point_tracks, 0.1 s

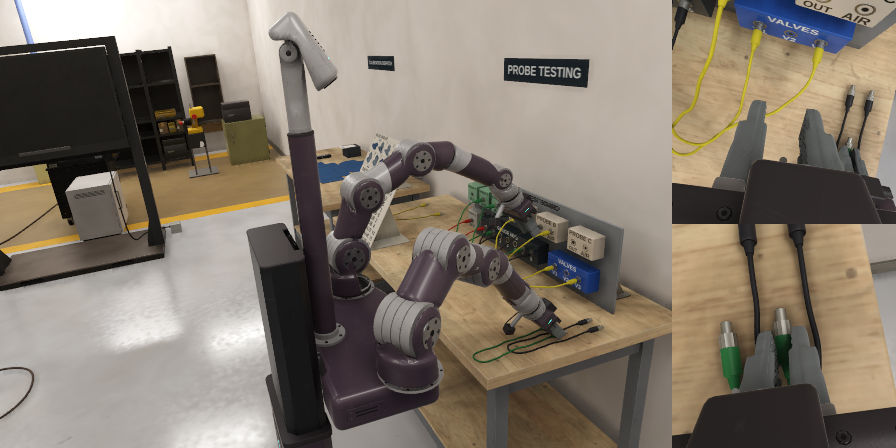R 628 307 1410, 69 58 44, 32 31 -90, 13. L 579 17 1476, 59 66 47, 38 29 -88, 28. Base. Camera 867, -10 -93 -35
0: (534.1, 309.8, 1.357)
1: (551.5, 328.0, 1.424)
2: (559.8, 333.9, 1.395)
10: (512.2, 201.4, 1.420)
11: (535.1, 231.1, 1.455)
12: (523.4, 226.3, 1.497)
base: (0.000, 0.000, 0.000)

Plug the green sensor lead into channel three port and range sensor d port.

0: (534.3, 306.9, 1.353)
1: (553.4, 326.4, 1.414)
2: (558.5, 329.9, 1.396)
10: (512.3, 201.4, 1.420)
11: (535.2, 231.1, 1.455)
12: (523.5, 226.3, 1.497)
